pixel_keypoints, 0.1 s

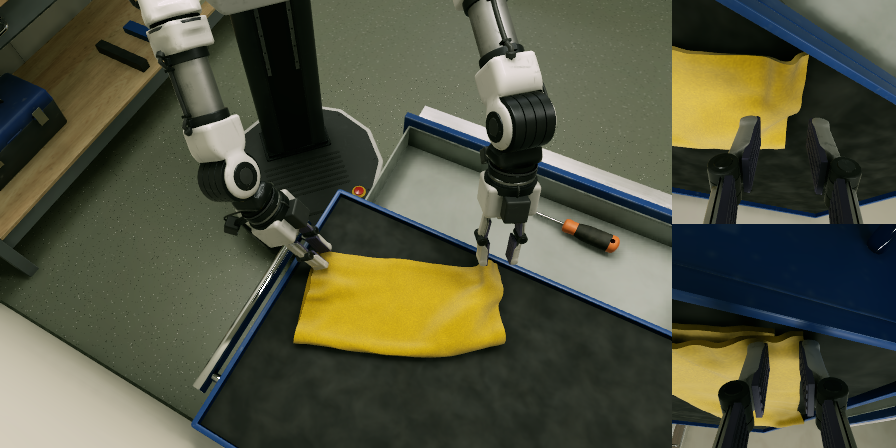R -28 50 868, 56 53 64, 16 -82 55, 21. L 246 44 791, 6 80 60, 100 -5 -2, 32. Camera 1766, -5 -48 -88

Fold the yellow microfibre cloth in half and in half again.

R437486504480558506484531502 L671443500
